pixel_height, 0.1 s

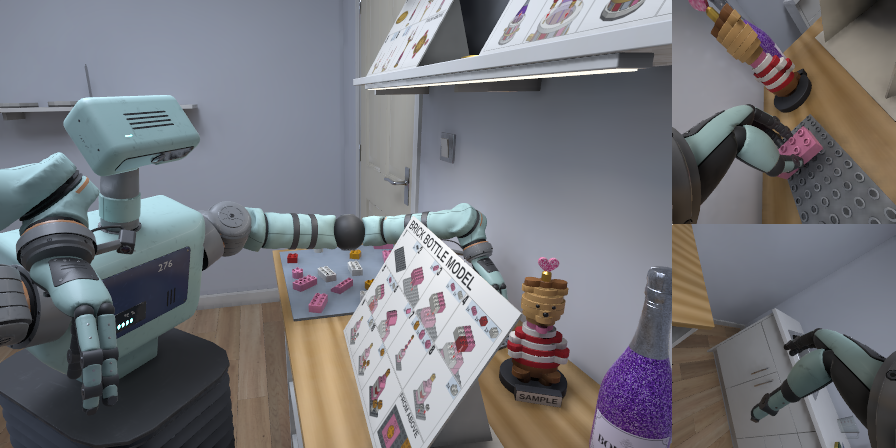R -227 240 320, 1 95 -31, 69 -23 -69, 81, tips 13 -10 103, 18 89 104, 3 89 105. L 322 450 819, -2 100 -6, -45 5 89, 20, tips 13 -19 105, 20 -51 106, 3 -53 105. Base. Camera 504, 0 29 96, 100 2 0

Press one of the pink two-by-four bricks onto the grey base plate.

R087380263t500500500 L487316041500500499485t503473491i497518492m501509496 B500500500
